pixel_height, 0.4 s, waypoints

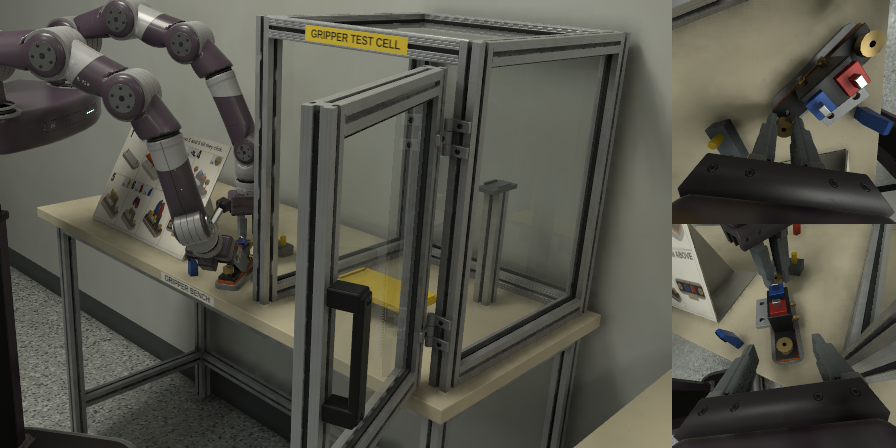R -215 642 1628, 18 61 77, 97 1 -23, 76. L -178 646 1776, 0 100 0, -94 0 -34, 22. Base. Camera 711, 1 32 95, 100 -4 0

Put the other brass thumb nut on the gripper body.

R228272033500498500500 L247244060501501499478 B500500500
